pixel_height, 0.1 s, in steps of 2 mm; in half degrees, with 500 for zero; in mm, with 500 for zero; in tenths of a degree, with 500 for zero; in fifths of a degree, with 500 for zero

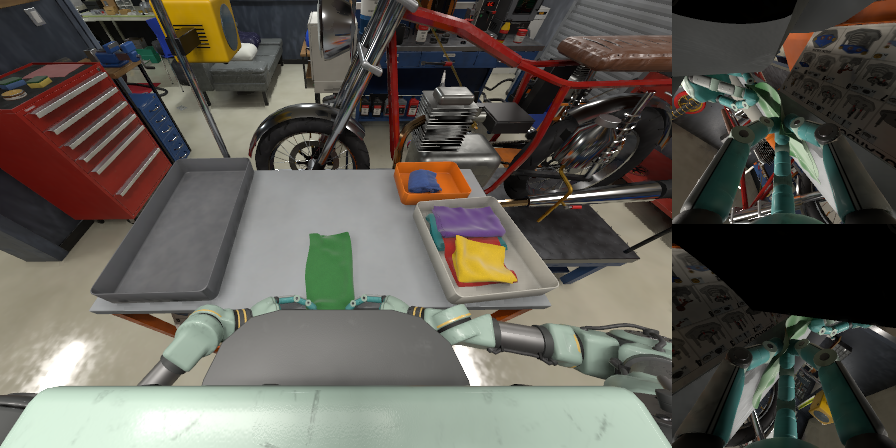R 40 596 178, -84 47 26, -43 -88 19, 0, tips 0 -9 148, 6 6 148, -3 6 147. L -67 595 178, 83 47 29, -43 88 -20, 0, tips 0 9 149, 4 -6 148, -5 -6 149. Base. Head 0 52. Camera 1490, 0 79 62, 100 0 0

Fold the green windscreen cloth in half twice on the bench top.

R351307452481497504510t500519490i480487486m515487487 L309307453481503496511t500482490i483514487m520514486 B500500500 E500500
